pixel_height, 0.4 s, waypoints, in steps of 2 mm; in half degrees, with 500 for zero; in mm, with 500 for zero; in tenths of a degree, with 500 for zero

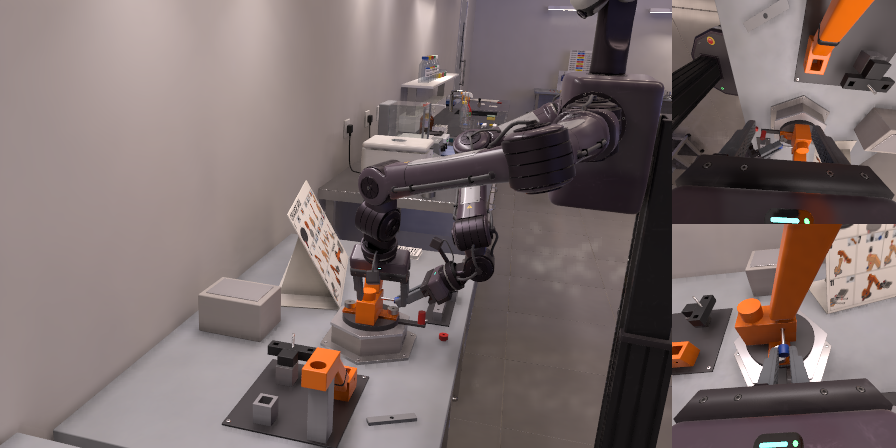R 182 606 1387, -79 57 24, 29 0 96, 14. L 113 509 1180, 12 91 40, -96 0 27, 80. Base. Camera 1525, 1 29 96, 100 -4 0

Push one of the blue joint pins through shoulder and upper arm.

R398299460500500500486 L381295508 B500500500
